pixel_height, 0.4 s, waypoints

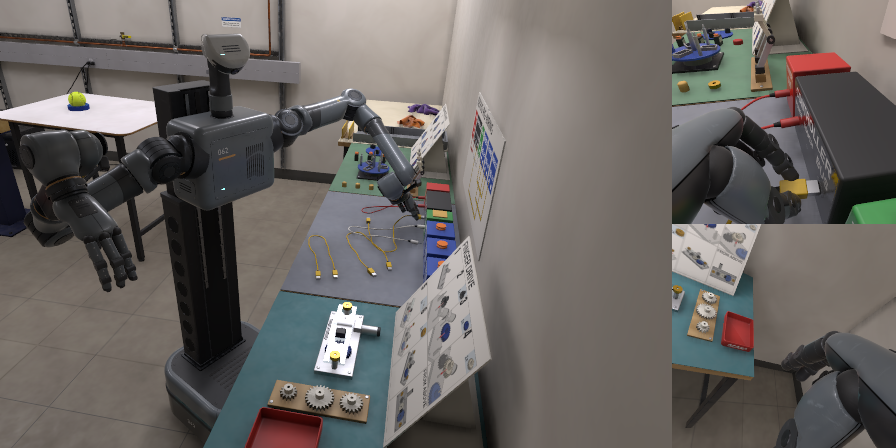R -400 473 711, 0 100 0, 78 0 -63, 96, tips 17 -13 122, 29 106 123, 6 107 125, -18 107 121. L 327 743 1519, 55 83 -2, -1 -2 -100, 1, tips 16 -34 123, 24 -57 124, 6 -45 63, -14 -43 56. Base. Camera 789, 2 46 89, 100 -4 0

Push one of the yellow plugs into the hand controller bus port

R108264315 L412213047500499500499t506487496i499512495m500500500r500500499
